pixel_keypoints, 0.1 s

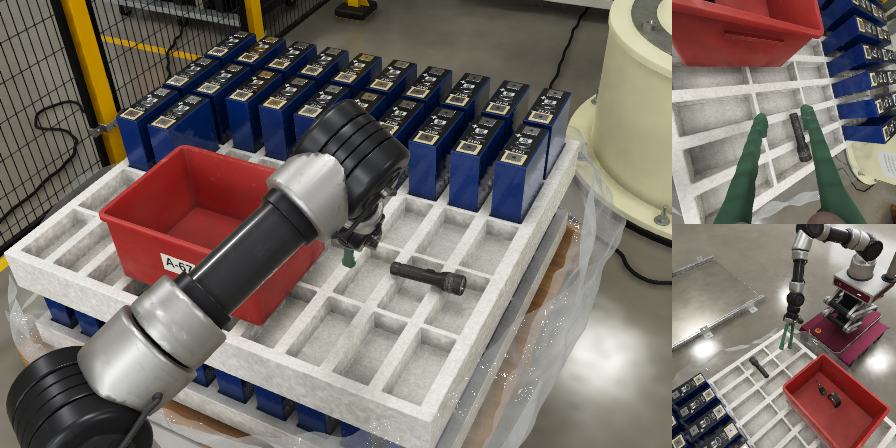R 38 40 1441, 3 18 98, 39 -91 16, 52. Camera 1558, -6 -78 -63

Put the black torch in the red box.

R543543502536575505549522501
